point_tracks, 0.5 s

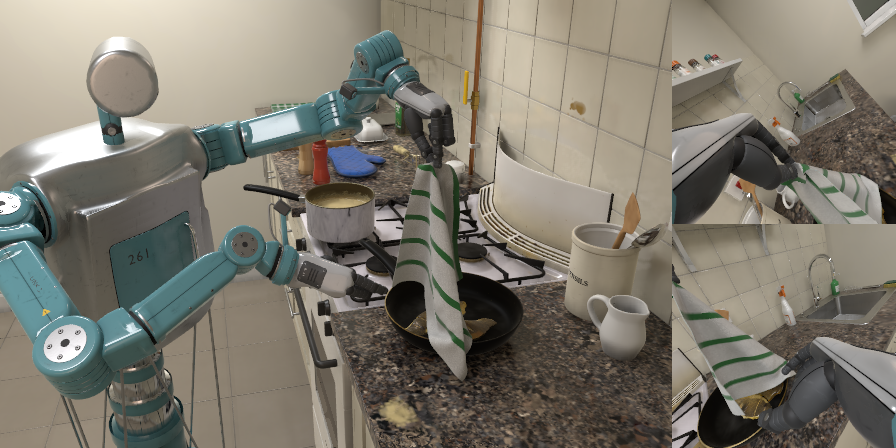R 50 98 1046, 63 18 75, 68 33 -65, 41, tips 15 8 125, 16 84 126, 6 44 74. L 168 -106 1023, 22 96 17, -58 -1 81, 0, tips 14 -37 124, 17 -49 125, 7 -45 63. Camera 1592, -3 -91 -41
0: (318.5, 271.7, 0.956)
1: (352.1, 273.6, 1.066)
2: (377.7, 287.7, 1.026)
3: (0.015, 0.008, 0.125)
4: (0.016, 0.084, 0.126)
5: (0.006, 0.044, 0.074)
10: (421.4, 87.4, 1.002)
11: (431.6, 159.9, 1.031)
12: (440.2, 159.0, 1.015)
13: (0.014, -0.037, 0.124)
14: (0.017, -0.049, 0.125)
15: (0.007, -0.045, 0.063)

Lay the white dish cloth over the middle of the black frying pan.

0: (345.0, 278.1, 0.985)
1: (374.2, 275.0, 1.095)
2: (395.8, 286.1, 1.066)
3: (0.015, 0.016, 0.124)
4: (0.016, 0.075, 0.126)
5: (0.006, 0.044, 0.075)
10: (421.5, 87.4, 1.002)
11: (431.6, 159.9, 1.031)
12: (440.2, 159.0, 1.015)
13: (0.020, -0.072, 0.106)
14: (0.024, -0.016, 0.104)
